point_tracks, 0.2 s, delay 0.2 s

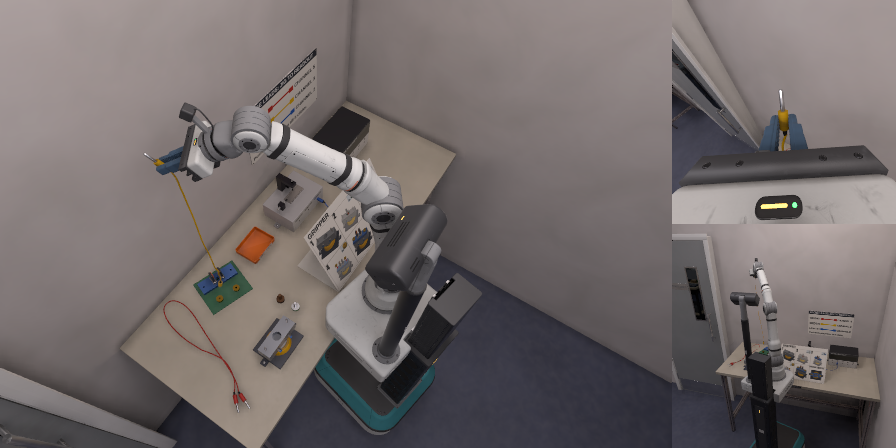R -357 -123 947, -88 24 40, 0 -85 52, 13. Base. Camera 1592, 3 -52 -85
0: (208.1, 146.0, 0.899)
1: (162.3, 170.3, 0.939)
2: (165.4, 157.9, 0.956)
base: (0.000, 0.000, 0.000)

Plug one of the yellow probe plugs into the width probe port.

0: (230.1, 123.3, 0.923)
1: (191.0, 145.2, 0.983)
2: (193.7, 138.2, 0.994)
